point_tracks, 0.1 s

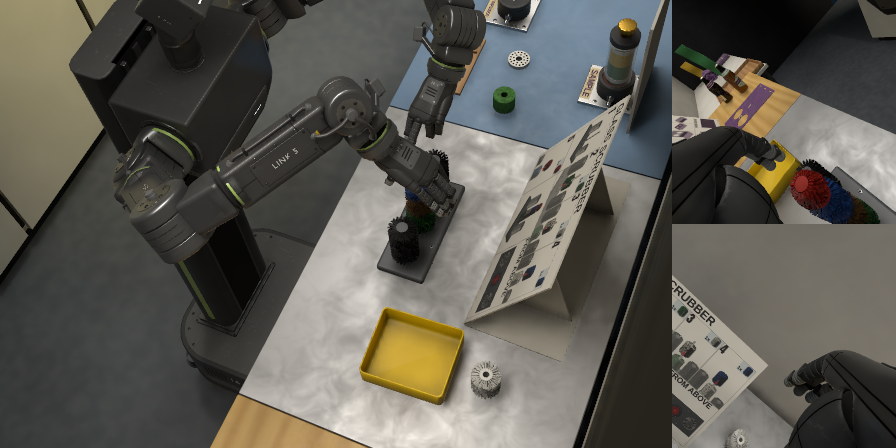R 127 -52 1340, 13 52 84, 90 30 -32, 81, tips 13 -10 103, 18 89 104, 3 90 105, -11 90 102, -24 88 86. L 160 -168 1586, 13 52 85, 59 -73 35, 81, tips 13 11 103, 20 -89 104, 5 -90 105, -8 -34 56, -18 -32 50. Base. Camera 1555, -13 -52 -84
0: (414.7, 141.1, 1.239)
1: (388.4, 179.3, 1.357)
2: (450.3, 198.4, 1.324)
3: (0.013, -0.010, 0.103)
4: (0.018, 0.089, 0.104)
5: (0.003, 0.090, 0.105)
6: (-0.011, 0.090, 0.102)
7: (-0.024, 0.088, 0.086)
10: (421.1, 85.4, 1.484)
11: (440.1, 109.6, 1.604)
12: (408.9, 148.6, 1.568)
13: (0.013, 0.011, 0.103)
14: (0.020, -0.089, 0.104)
15: (0.005, -0.090, 0.105)
16: (-0.008, -0.034, 0.056)
17: (-0.018, -0.032, 0.050)
base: (0.000, 0.000, 0.000)

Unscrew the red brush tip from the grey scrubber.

0: (414.5, 141.3, 1.239)
1: (388.3, 179.6, 1.356)
2: (450.2, 198.7, 1.324)
10: (413.8, 102.2, 1.487)
11: (437.2, 127.6, 1.602)
12: (397.9, 161.9, 1.574)
13: (0.013, 0.010, 0.103)
16: (-0.008, -0.034, 0.055)
17: (-0.018, -0.033, 0.051)
